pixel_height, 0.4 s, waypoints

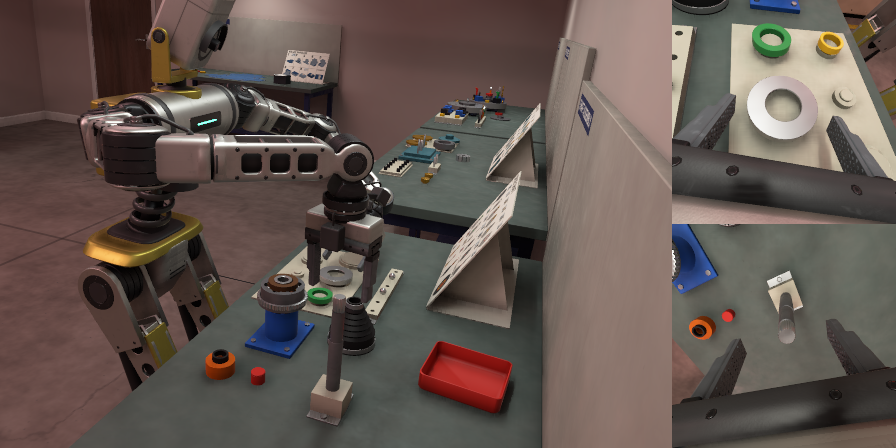R 33 398 779, 1 100 2, 87 0 -49, 85. L 59 580 1275, -47 57 -68, -82 0 57, 96. Base. Camera 632, 2 35 94, 100 -7 0

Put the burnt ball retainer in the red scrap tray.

R316261244518500490500 L344258055501501500500 B500500500
